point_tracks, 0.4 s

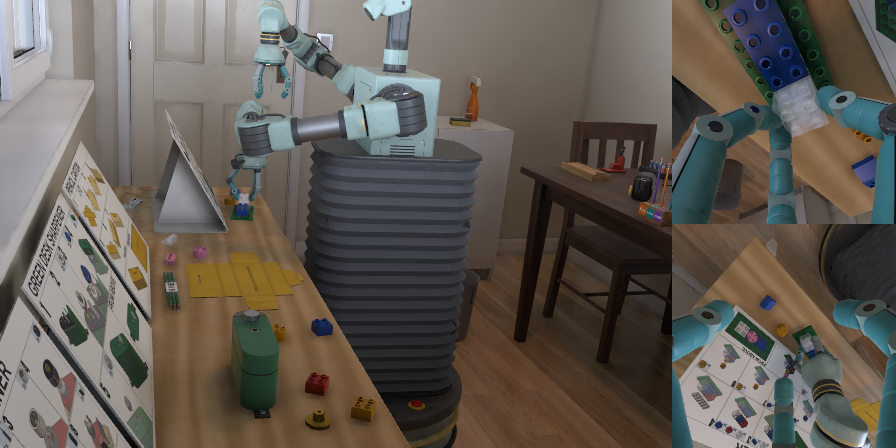R -214 -412 2252, -7 96 28, 53 27 -80, 83, tips 0 -50 147, 43 24 147, -43 25 147. L -257 -82 2121, -9 94 32, -99 -5 -13, 18, tips 0 35 146, 5 -6 144, -5 -7 146. Base. Camera 598, 7 -95 -29
0: (268.4, 52.5, 2.218)
1: (259.4, 89.6, 2.293)
2: (274.4, 93.8, 2.210)
3: (0.000, -0.050, 0.147)
4: (0.043, 0.024, 0.147)
5: (-0.043, 0.025, 0.147)
10: (250.1, 155.6, 2.083)
11: (241.6, 194.8, 2.119)
12: (254.7, 195.5, 2.124)
13: (0.000, 0.035, 0.146)
14: (0.005, -0.006, 0.144)
15: (-0.005, -0.007, 0.146)
base: (0.000, 0.000, 0.000)

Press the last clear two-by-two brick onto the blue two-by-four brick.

0: (268.3, 52.5, 2.218)
1: (259.4, 89.6, 2.293)
2: (274.4, 93.8, 2.210)
4: (0.043, 0.025, 0.147)
5: (-0.043, 0.024, 0.147)
10: (249.9, 159.3, 2.086)
11: (242.0, 198.5, 2.121)
12: (254.1, 199.1, 2.126)
13: (0.000, 0.012, 0.137)
14: (-0.016, 0.009, 0.128)
15: (0.014, 0.010, 0.131)
